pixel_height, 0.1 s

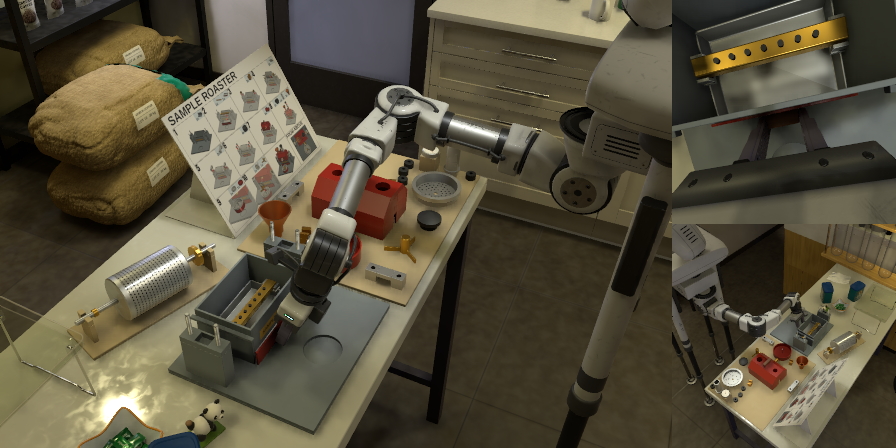R -87 916 851, -31 94 15, 44 0 90, 39. Base. Camera 947, 0 62 79, 100 0 0

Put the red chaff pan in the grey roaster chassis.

R286328032500500501461
